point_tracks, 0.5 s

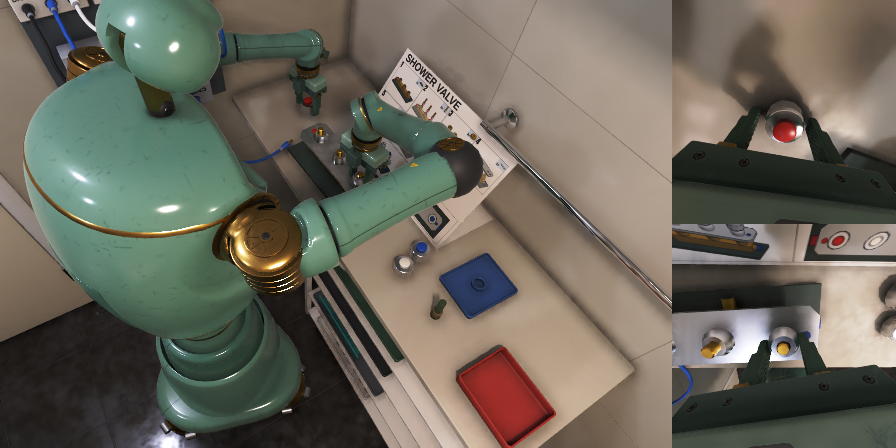R 60 -117 1108, -5 55 83, 69 62 -37, 39. L -86 -362 1362, -6 55 84, 70 62 -36, 64. Base. Camera 1762, 6 -55 -84
0: (364.4, 141.8, 1.008)
1: (350.8, 169.0, 1.119)
2: (367.7, 182.8, 1.098)
10: (306.8, 71.5, 1.262)
11: (316.0, 111.5, 1.347)
12: (297.5, 97.0, 1.377)
base: (0.000, 0.000, 0.000)

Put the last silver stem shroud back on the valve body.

0: (363.7, 146.0, 1.019)
1: (355.6, 176.8, 1.123)
2: (361.6, 181.7, 1.115)
10: (306.8, 71.5, 1.262)
11: (316.0, 111.4, 1.347)
12: (297.4, 96.9, 1.377)
